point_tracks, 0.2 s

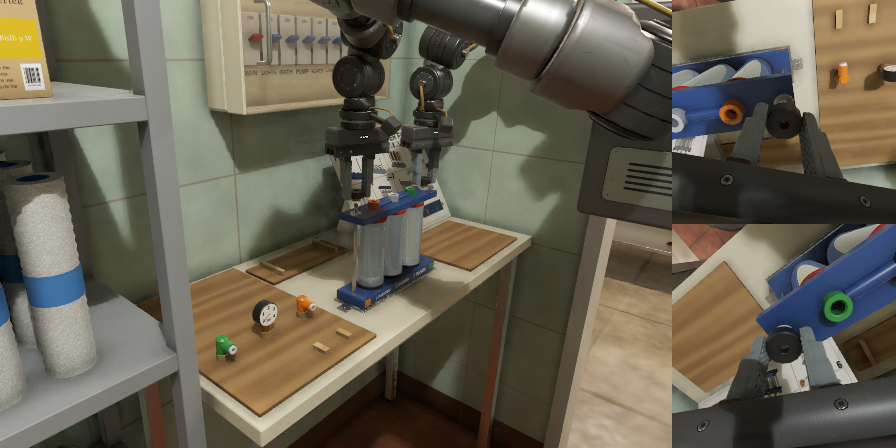R 200 -103 1086, -1 94 34, -89 15 -43, 31. L 39 -61 906, -1 94 34, -89 15 -43, 31. Base. Camera 481, 1 -94 -34
0: (427.2, 123.9, 1.045)
1: (432.2, 176.3, 1.097)
2: (413.9, 178.6, 1.075)
10: (356.8, 126.5, 0.866)
11: (343.6, 192.2, 0.896)
12: (367.0, 189.0, 0.917)
base: (0.000, 0.000, 0.000)

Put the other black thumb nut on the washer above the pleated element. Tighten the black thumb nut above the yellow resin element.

0: (427.2, 123.9, 1.045)
1: (430.3, 176.5, 1.095)
2: (415.7, 178.4, 1.077)
10: (356.8, 126.3, 0.866)
11: (345.9, 191.6, 0.898)
12: (364.7, 189.2, 0.915)
